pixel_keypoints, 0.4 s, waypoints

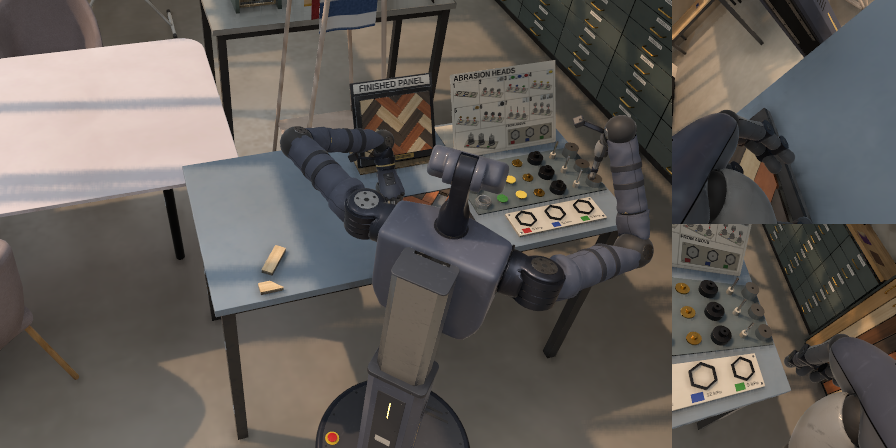R 732 -169 1839, -5 69 72, 47 -62 63, 96, tips 15 -12 123, 21 106 124, 4 106 125, -13 107 122, -28 104 102. L 152 -45 2100, -4 69 73, -29 -70 65, 48, tips 15 -16 124, 24 -78 125, 7 -78 125, -10 -40 66, -22 -39 59. Base. Camera 1530, 5 -69 -72

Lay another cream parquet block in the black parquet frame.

R773358500t500500500 L513466466508495469515520465t500500500i500500500m500500500r500500500l500500499 B500500500
